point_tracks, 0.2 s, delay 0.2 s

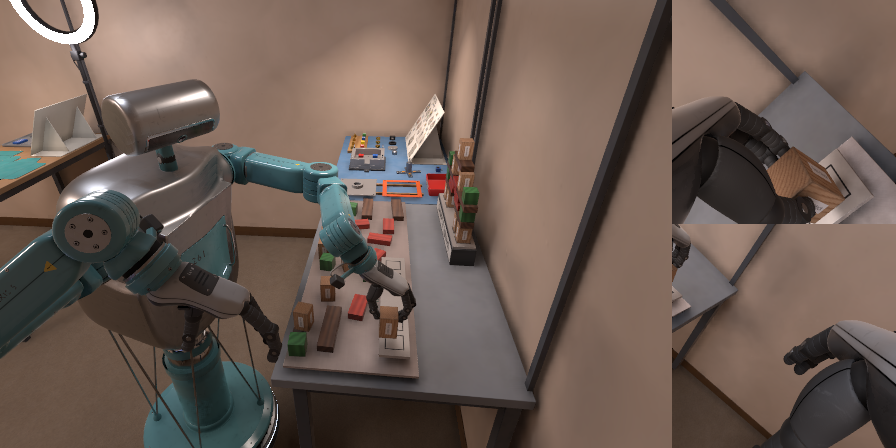R -141 162 512, 3 86 51, 100 1 -8, 96, tips 15 -12 123, 21 106 124, 4 106 125. L 118 202 852, 3 86 51, -99 -3 10, 35, tips 15 -22 124, 21 -72 125, 4 -73 125. Base. Camera 729, -3 -86 -51
0: (212.0, 272.8, 0.452)
1: (187.6, 342.4, 0.517)
2: (271.9, 345.9, 0.507)
3: (0.015, -0.012, 0.123)
4: (0.021, 0.106, 0.124)
5: (0.004, 0.106, 0.125)
10: (390.4, 271.0, 0.790)
11: (375.4, 313.2, 0.854)
12: (400.3, 314.6, 0.849)
13: (0.015, -0.022, 0.124)
14: (0.021, -0.072, 0.125)
15: (0.004, -0.073, 0.125)
base: (0.000, 0.000, 0.000)

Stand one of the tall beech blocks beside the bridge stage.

0: (212.0, 272.7, 0.451)
1: (187.6, 342.3, 0.517)
2: (271.9, 345.8, 0.507)
10: (398.0, 275.2, 0.796)
11: (386.1, 316.8, 0.860)
12: (404.3, 318.0, 0.855)
13: (0.016, -0.037, 0.121)
14: (0.021, -0.062, 0.123)
15: (0.004, -0.067, 0.124)
